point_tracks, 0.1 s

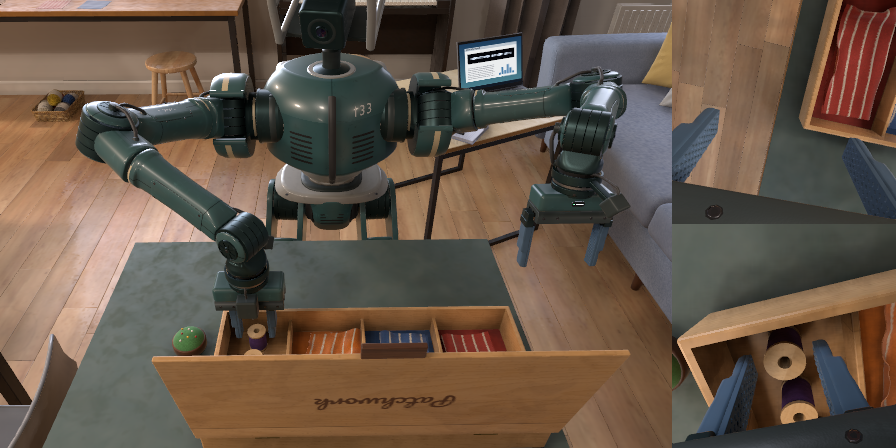R -140 184 885, 0 79 62, 100 -1 1, 46. L 355 54 812, 0 88 47, -100 1 -1, 100. Base. Camera 746, 0 -79 -62
0: (247.6, 279.2, 0.811)
1: (235.9, 328.5, 0.885)
2: (273.8, 328.1, 0.886)
10: (572.3, 188.1, 0.756)
11: (518.8, 256.8, 0.812)
12: (593.0, 255.9, 0.813)
base: (0.000, 0.000, 0.000)

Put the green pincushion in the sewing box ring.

0: (245.6, 269.6, 0.798)
1: (232.4, 320.8, 0.871)
2: (273.8, 319.8, 0.873)
10: (572.3, 188.2, 0.756)
11: (518.8, 256.8, 0.812)
12: (593.0, 255.9, 0.813)
